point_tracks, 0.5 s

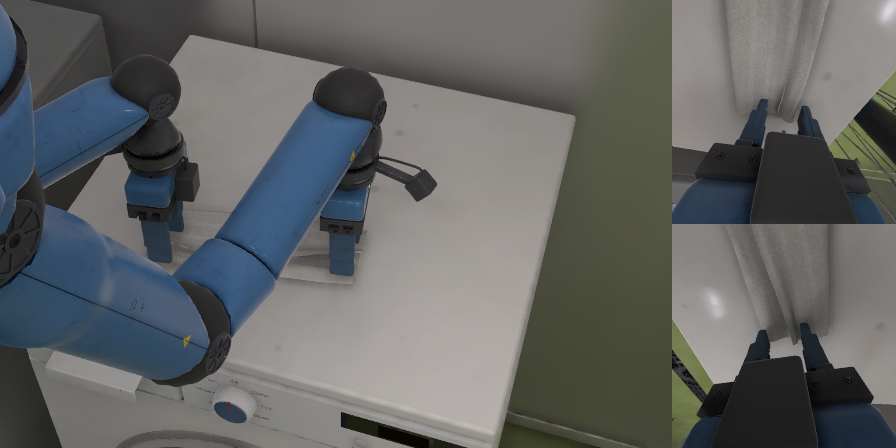R 11 31 1252, -1 72 70, 15 -69 71, 45. L -209 16 1266, -2 72 69, -15 68 -72, 45. Camera 1820, 1 -68 -73
0: (346.4, 174.1, 1.168)
1: (340.3, 267.6, 1.228)
2: (347.8, 229.6, 1.275)
10: (154.7, 161.8, 1.183)
11: (157.7, 254.8, 1.243)
12: (171.7, 218.3, 1.289)

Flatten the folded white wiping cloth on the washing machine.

0: (345.4, 184.4, 1.159)
1: (338.1, 281.4, 1.212)
2: (345.7, 245.0, 1.261)
10: (151.9, 168.3, 1.174)
11: (153.1, 264.8, 1.227)
12: (167.5, 230.0, 1.276)
